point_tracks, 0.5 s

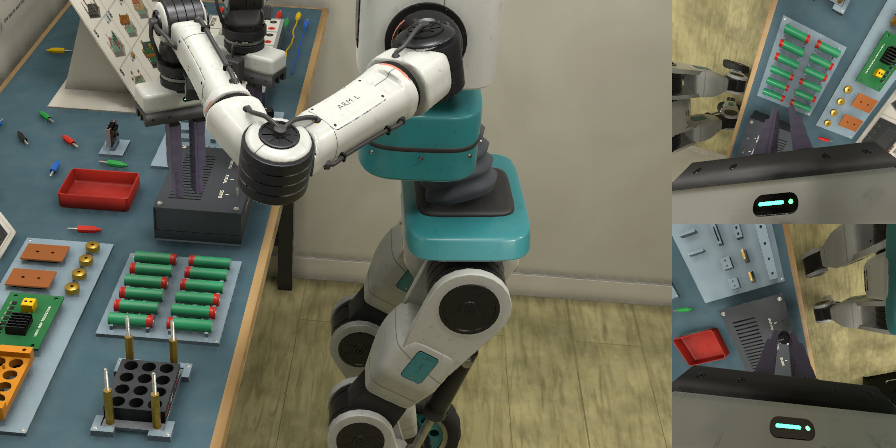R -152 -137 1843, -5 85 52, 89 27 -37, 20. L -220 -57 1653, -4 85 52, -90 20 -39, 18. Base. Camera 984, 4 -85 -53
0: (243.1, 72.2, 1.780)
1: (232.6, 136.6, 1.850)
2: (253.2, 142.5, 1.835)
10: (183.4, 110.9, 1.590)
11: (173.9, 186.8, 1.646)
12: (198.5, 181.8, 1.661)
base: (0.000, 0.000, 0.000)

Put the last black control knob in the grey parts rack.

0: (254.5, 48.7, 1.902)
1: (249.6, 111.1, 1.969)
2: (259.5, 113.7, 1.962)
10: (216.0, 102.6, 1.635)
11: (205.8, 171.9, 1.703)
12: (229.3, 176.3, 1.694)
